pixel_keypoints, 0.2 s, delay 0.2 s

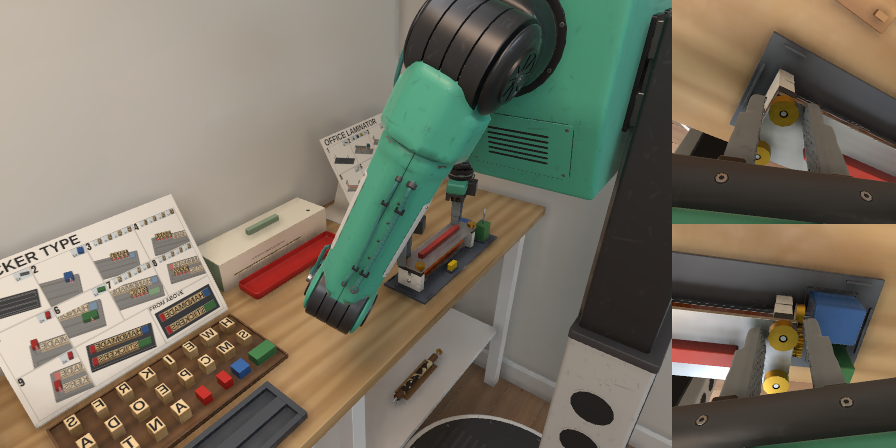R 331 -19 1238, 5 87 49, 42 -47 78, 31. L 163 78 1081, 5 87 49, 41 -46 78, 31. Base. Camera 694, -5 -87 -49

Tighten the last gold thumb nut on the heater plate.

R622428500617492505619484495 L567480501568541495563552506 B500500500
